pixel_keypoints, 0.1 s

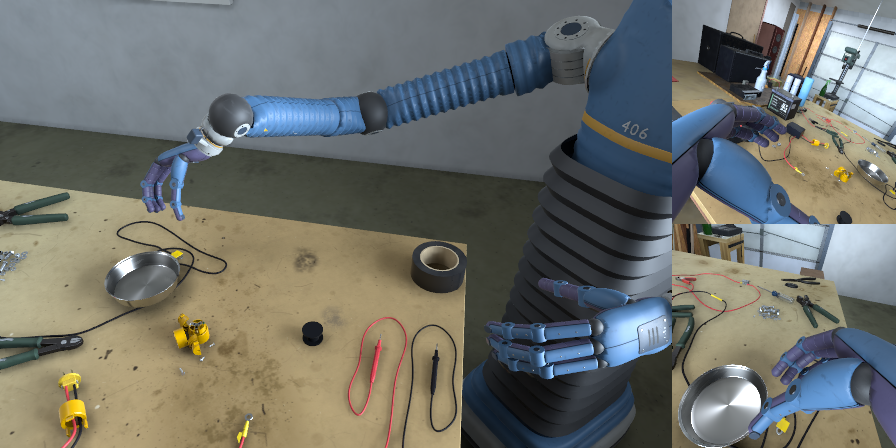R -347 -30 1027, -21 97 10, -91 -23 35, 53, tips 15 8 144, 23 75 142, 6 75 142, -10 76 137. L 233 103 618, -70 -4 72, 68 -34 65, 116, tips 15 27 139, 23 -111 142, 6 -111 142, -11 -111 137. Camera 749, 0 -80 -60

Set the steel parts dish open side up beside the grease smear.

R320415500324506505301494506t500499500i500500500m500500500r500500500 L795650499709588499661662499
